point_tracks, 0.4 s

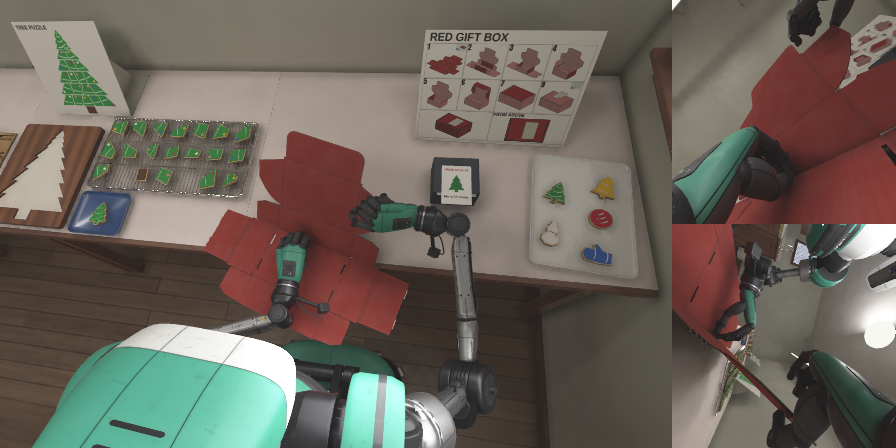R 63 -51 873, -58 -56 59, -81 42 -41, 29, tips 16 17 107, 16 77 108, 6 44 74, -10 40 67, -21 39 60. L -84 50 1018, 19 -44 88, 0 90 45, 0, tips 15 -41 123, 21 -55 125, 4 -55 125, -12 -57 122, -28 -59 109. Base. Camera 1764, -12 -37 -92
0: (395.6, 230.1, 0.801)
1: (369.3, 197.7, 0.882)
2: (353.4, 205.7, 0.863)
3: (0.016, 0.017, 0.107)
4: (0.016, 0.077, 0.108)
5: (0.006, 0.044, 0.074)
6: (-0.010, 0.040, 0.067)
7: (-0.021, 0.039, 0.060)
10: (292.7, 263.8, 0.913)
11: (305.1, 243.8, 1.023)
12: (304.9, 237.6, 1.014)
13: (0.015, -0.041, 0.123)
14: (0.021, -0.055, 0.125)
15: (0.004, -0.055, 0.125)
16: (-0.012, -0.057, 0.122)
17: (-0.028, -0.059, 0.109)
base: (0.000, 0.000, 0.000)

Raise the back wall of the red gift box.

0: (395.6, 230.0, 0.802)
1: (369.5, 197.6, 0.883)
2: (353.3, 205.7, 0.863)
4: (0.015, 0.078, 0.108)
5: (0.006, 0.044, 0.075)
6: (-0.010, 0.041, 0.066)
7: (-0.021, 0.039, 0.059)
10: (293.1, 264.5, 0.920)
11: (305.5, 246.9, 1.033)
12: (305.1, 236.2, 1.018)
13: (0.015, -0.030, 0.125)
14: (0.021, -0.061, 0.126)
15: (0.004, -0.059, 0.125)
16: (-0.012, -0.060, 0.122)
17: (-0.027, -0.062, 0.109)
